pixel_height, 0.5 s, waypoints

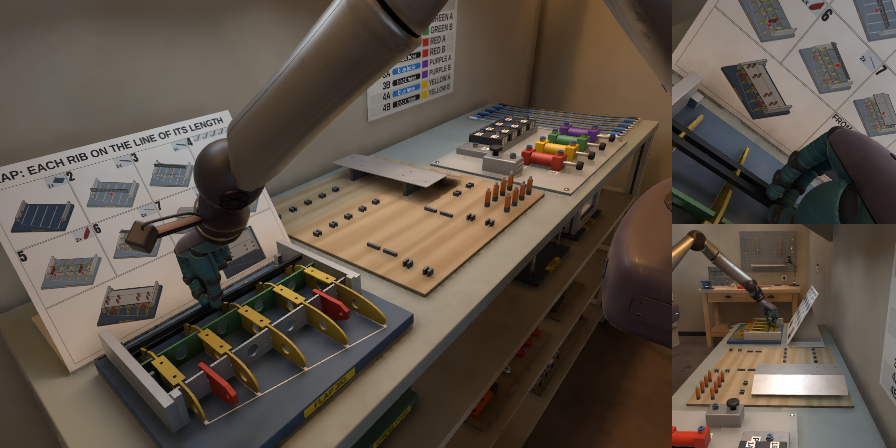R -204 372 516, 6 100 0, -71 4 70, 1, tips 14 39 124, 23 55 125, 6 56 125, -10 42 56, -22 41 51. Base. Camera 444, -3 46 89, 100 7 0

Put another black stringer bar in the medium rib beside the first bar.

R211300066500500499499t502511496i499494498m500494497r500499500l500500500 B500500500
